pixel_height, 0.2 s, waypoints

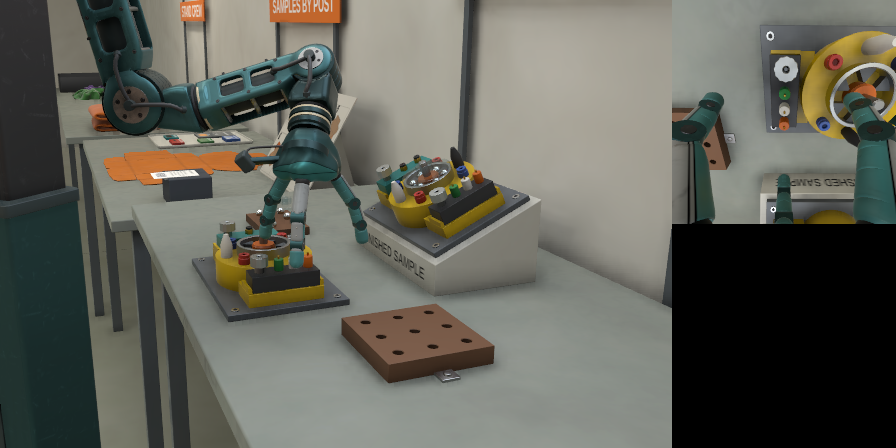R -40 305 1016, -1 100 0, 15 0 99, 148, tips 0 -85 152, 73 42 153, -73 42 153. Base. Camera 400, 0 27 96, 100 0 0

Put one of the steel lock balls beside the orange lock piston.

R305226111500500499489t500513501i492496500m508496500 B500500500
